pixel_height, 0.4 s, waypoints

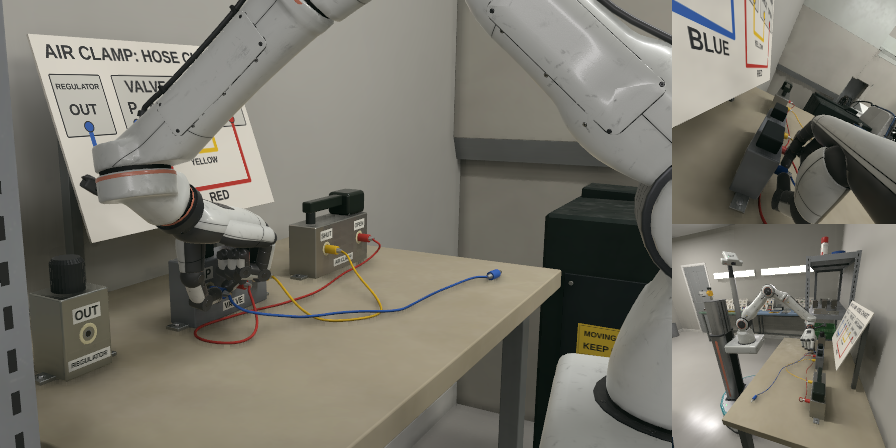R -161 298 985, 1 95 31, 59 -25 76, 0, tips 23 51 154, 27 80 156, 9 64 89, -15 61 79, -31 59 72. Base. Camera 338, 0 19 98, 100 0 0

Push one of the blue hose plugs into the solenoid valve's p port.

R218297040500500500501t503517492i502484491m500500500r500500500l501499500 B500501500
